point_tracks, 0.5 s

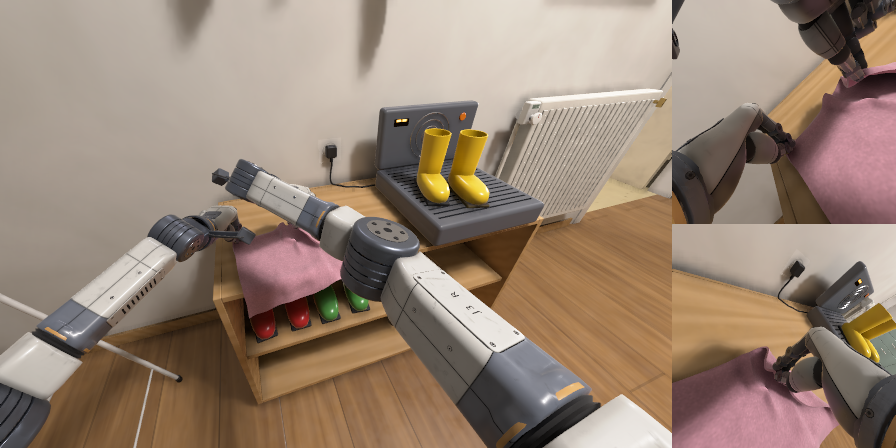R -97 -7 647, 9 71 70, 45 -66 60, 0, tips 13 37 125, 24 48 125, 6 51 126, -10 41 57, -22 41 52. L -244 34 638, -1 52 86, 1 86 -52, 0, tips 14 -44 124, 24 -46 124, 6 -50 126, -10 -43 56, -22 -42 51. Head -19 36. Camera 430, 0 -81 -59
0: (285.1, 180.8, 0.563)
1: (293.7, 223.0, 0.641)
2: (298.1, 217.8, 0.653)
3: (0.013, 0.037, 0.125)
4: (0.024, 0.048, 0.125)
5: (0.006, 0.051, 0.126)
6: (-0.010, 0.041, 0.057)
7: (-0.022, 0.041, 0.052)
10: (217.2, 209.3, 0.535)
11: (234.7, 240.4, 0.633)
12: (236.2, 233.2, 0.643)
13: (0.014, -0.044, 0.124)
14: (0.024, -0.046, 0.124)
15: (0.006, -0.050, 0.126)
16: (-0.010, -0.043, 0.056)
17: (-0.022, -0.042, 0.051)
head: (-0.327, 0.627)

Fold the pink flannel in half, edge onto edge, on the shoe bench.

0: (291.5, 181.3, 0.568)
1: (299.3, 221.7, 0.650)
2: (303.1, 216.3, 0.662)
3: (0.019, 0.071, 0.109)
4: (0.018, 0.032, 0.117)
5: (0.005, 0.035, 0.116)
6: (-0.010, 0.042, 0.056)
7: (-0.021, 0.041, 0.052)
10: (217.8, 209.5, 0.535)
11: (234.9, 239.5, 0.634)
12: (236.3, 232.2, 0.644)
13: (0.019, -0.075, 0.108)
14: (0.018, -0.032, 0.118)
15: (0.004, -0.033, 0.116)
16: (-0.010, -0.042, 0.056)
17: (-0.021, -0.041, 0.051)
